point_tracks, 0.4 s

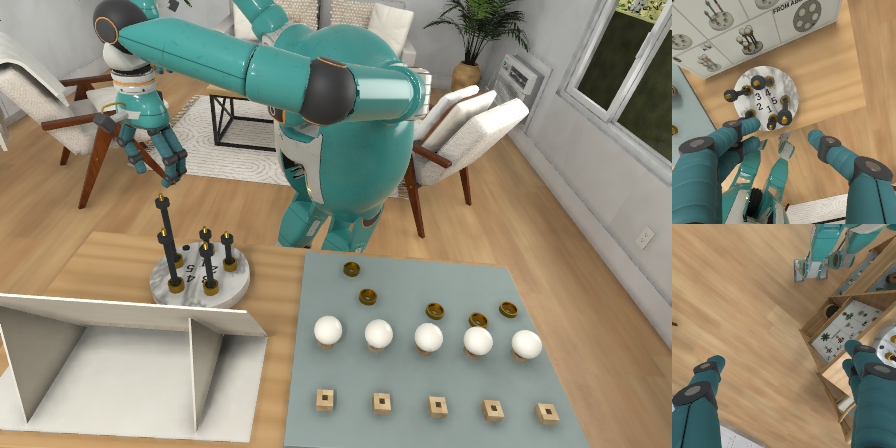R -457 -412 966, -10 78 62, 66 52 -55, 126, tips 0 -75 146, 12 74 147, -12 74 147. L -322 -94 693, -8 80 60, -91 -31 29, 52, tips 0 35 145, 12 -34 146, -12 -34 147. Base. Camera 646, 10 -78 -62
0: (140.9, 2.5, 0.892)
1: (139.6, 49.2, 1.006)
2: (163.3, 65.8, 0.926)
3: (0.000, -0.075, 0.146)
4: (0.012, 0.074, 0.147)
5: (-0.012, 0.074, 0.147)
10: (139.5, 104.3, 0.621)
11: (139.0, 164.9, 0.703)
12: (170.2, 175.7, 0.682)
13: (0.000, 0.035, 0.145)
14: (0.012, -0.034, 0.146)
15: (-0.012, -0.034, 0.147)
base: (0.000, 0.000, 0.000)

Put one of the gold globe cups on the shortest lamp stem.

0: (140.2, 2.8, 0.894)
1: (139.1, 49.4, 1.008)
2: (162.7, 65.9, 0.928)
10: (138.6, 103.6, 0.622)
11: (138.4, 164.3, 0.704)
12: (169.5, 175.0, 0.684)
base: (0.007, -0.046, 0.069)
